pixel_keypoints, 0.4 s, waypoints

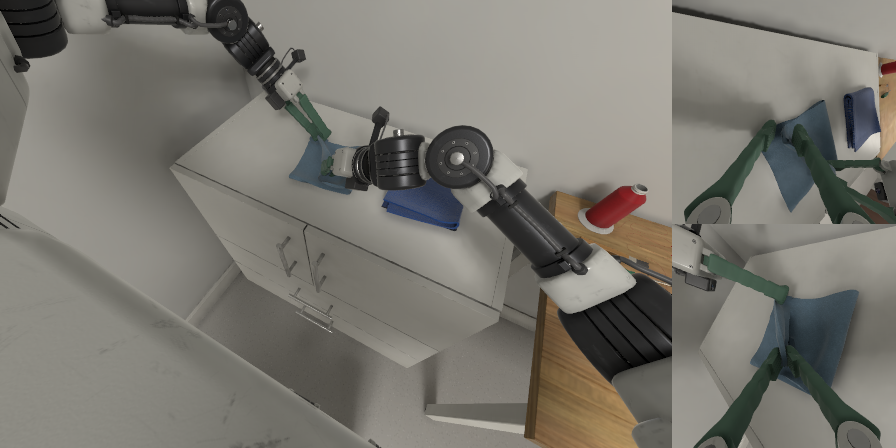R -15 -129 619, -45 -15 88, 88 8 46, 3. L -41 -237 697, 59 56 58, 55 25 -79, 26. Camera 1275, 0 -56 -83

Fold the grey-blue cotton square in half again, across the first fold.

R519413500487414497498418503 L448290466487350462475352477
